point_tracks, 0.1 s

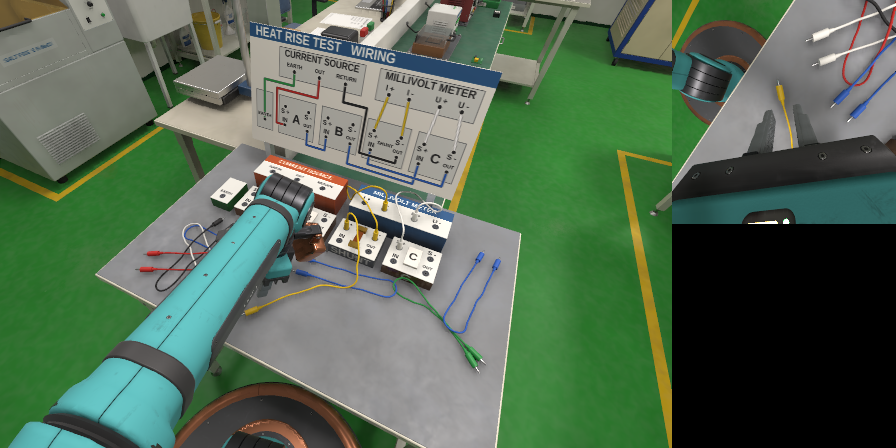R -159 127 670, -33 72 61, -43 -69 58, 26. Camera 1484, 2 -65 -76
0: (270.7, 244.8, 0.596)
1: (262.3, 292.7, 0.656)
2: (255.8, 274.8, 0.683)

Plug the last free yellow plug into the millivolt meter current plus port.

0: (273.7, 258.5, 0.620)
1: (260.7, 304.4, 0.675)
2: (254.5, 286.6, 0.702)
